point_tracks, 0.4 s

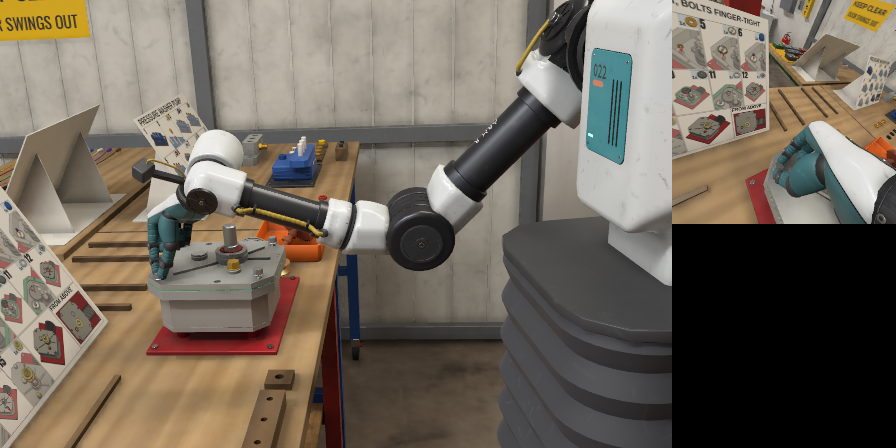R -283 71 1136, -17 97 17, -60 -24 77, 0, tips 15 35 124, 16 58 126, 7 44 63, -10 41 57, -22 41 51. Base. Camera 1442, -4 -94 -32
0: (168.8, 194.4, 1.116)
1: (161.3, 269.4, 1.128)
2: (156.2, 265.7, 1.144)
3: (0.015, 0.035, 0.124)
4: (0.016, 0.058, 0.126)
5: (0.007, 0.044, 0.063)
6: (-0.010, 0.041, 0.057)
7: (-0.022, 0.041, 0.051)
base: (0.000, 0.000, 0.000)

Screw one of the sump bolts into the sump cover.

0: (178.7, 203.2, 1.089)
1: (156.0, 270.8, 1.125)
2: (161.3, 265.9, 1.144)
3: (0.017, 0.051, 0.118)
4: (0.019, 0.040, 0.118)
6: (-0.010, 0.043, 0.056)
7: (-0.021, 0.041, 0.052)
